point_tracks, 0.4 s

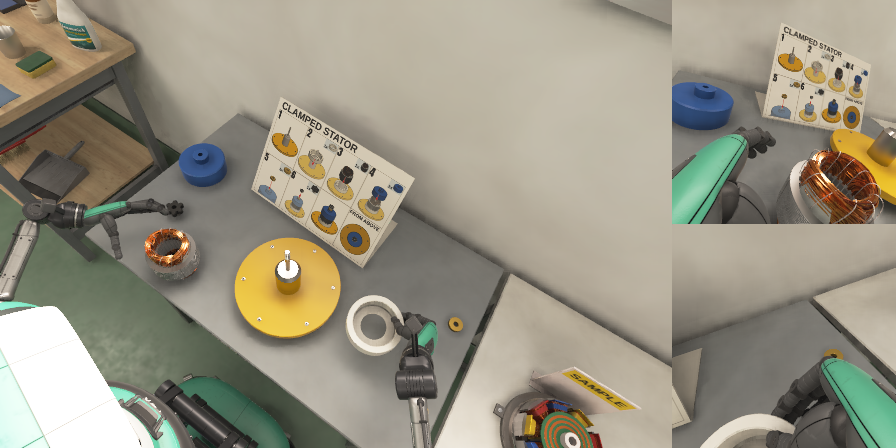R 157 225 869, -42 -16 89, 90 -17 39, 8, tips 15 31 125, 19 53 125, 4 54 126, -12 53 122, -28 50 109. L -480 27 917, 69 68 26, -54 72 -43, 96, tips 15 29 113, 21 -122 114, 4 -123 115, -13 -124 111, -29 -119 90. Base. Camera 932, 10 -52 -85
0: (434.0, 340.3, 0.762)
1: (395.8, 319.1, 0.864)
2: (405.7, 316.0, 0.875)
3: (0.015, 0.031, 0.125)
4: (0.019, 0.053, 0.125)
5: (0.004, 0.054, 0.126)
6: (-0.012, 0.053, 0.122)
7: (-0.028, 0.050, 0.109)
10: (103.3, 200.7, 0.886)
11: (125.9, 251.1, 0.892)
12: (161.4, 217.3, 0.942)
13: (0.015, 0.029, 0.113)
14: (0.021, -0.122, 0.114)
15: (0.004, -0.123, 0.115)
16: (-0.013, -0.124, 0.111)
17: (-0.029, -0.119, 0.090)
base: (0.000, 0.000, 0.000)

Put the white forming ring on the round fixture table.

0: (427.4, 314.1, 0.701)
1: (386.9, 295.3, 0.802)
2: (394.3, 292.6, 0.810)
3: (0.017, 0.058, 0.114)
4: (0.019, 0.040, 0.119)
5: (0.005, 0.046, 0.122)
6: (-0.012, 0.048, 0.120)
10: (103.2, 200.7, 0.886)
11: (125.8, 251.2, 0.893)
12: (161.3, 217.3, 0.942)
14: (0.021, -0.122, 0.113)
15: (0.004, -0.123, 0.114)
16: (-0.012, -0.123, 0.110)
17: (-0.029, -0.119, 0.091)
